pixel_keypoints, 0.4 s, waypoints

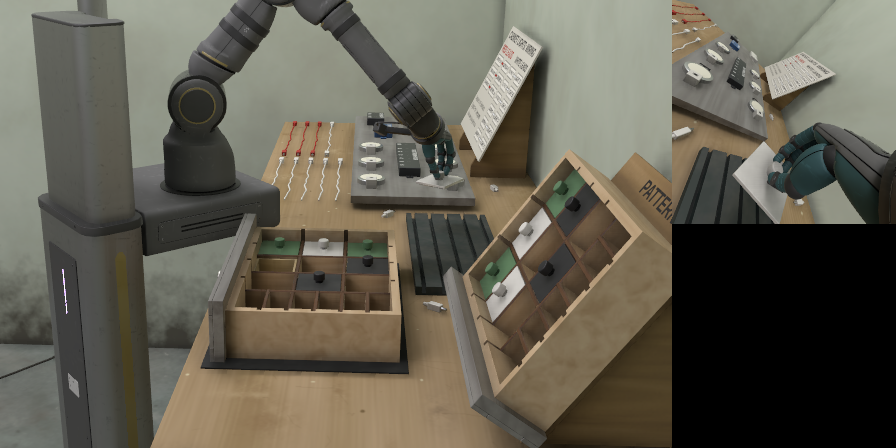R 204 -104 1764, 12 86 49, 56 -47 68, 9, tips 13 28 104, 18 52 105, 4 48 105. Base. Camera 593, 1 -95 -32

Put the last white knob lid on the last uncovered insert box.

R573348464573437467577431464t502518493i499488495m500495498 B500500500
